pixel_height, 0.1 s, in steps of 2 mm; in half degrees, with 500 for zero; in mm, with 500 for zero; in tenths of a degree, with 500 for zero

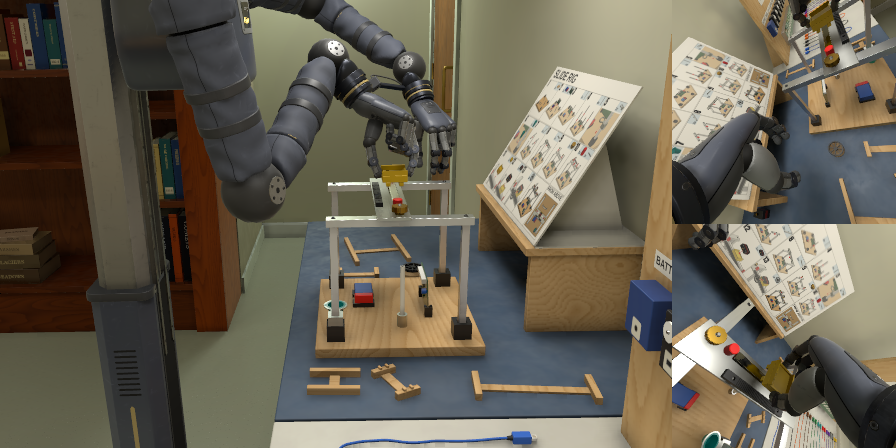R 96 259 1112, 3 94 -35, 100 -3 0, 24, tips 15 19 124, 15 72 125, 6 45 63, -10 42 56, -22 42 51. L 191 310 1374, 0 100 -1, -44 0 90, 52, tips 15 -13 125, 24 -80 126, 6 -80 125, -10 -40 66, -21 -40 59. Base. Camera 1362, -1 30 95, 100 2 0

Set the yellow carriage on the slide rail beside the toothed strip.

R393173548500500500485t500510498i501490498r500500500l500500500 L428164526500500500501t500500500i500500500m500500500r500500500l500500499 B500500500
